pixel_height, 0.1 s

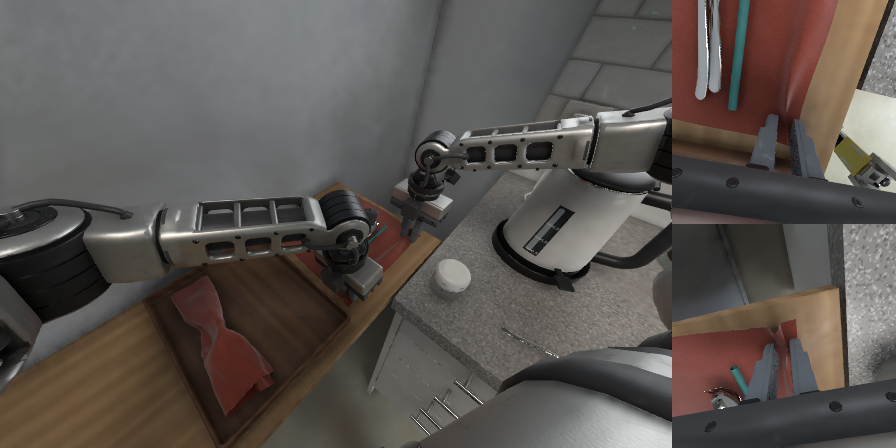R 172 431 398, -3 100 -4, 72 0 -70, 14. L 26 430 250, 9 99 9, 71 0 -70, 15. Base. Head -22 45. Camera 444, 0 71 71, 100 0 0

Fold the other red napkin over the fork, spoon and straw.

R407234011500500501497 L347289010500500500495 B500500500 E500500
